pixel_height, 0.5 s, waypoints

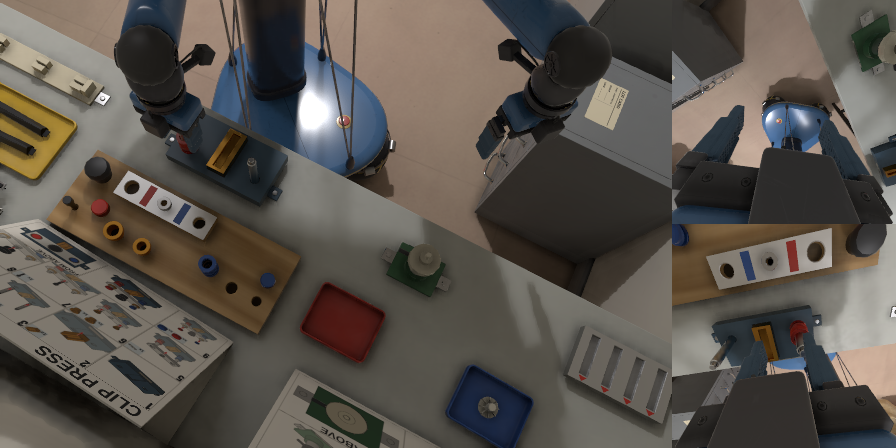R -201 870 430, 0 100 -1, -89 0 46, 46. L 338 807 410, 0 100 0, -93 0 -36, 94. Base. Camera 1011, 6 95 31, 100 -7 0

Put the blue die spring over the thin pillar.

R202255089501500500496 L512138203 B500500500
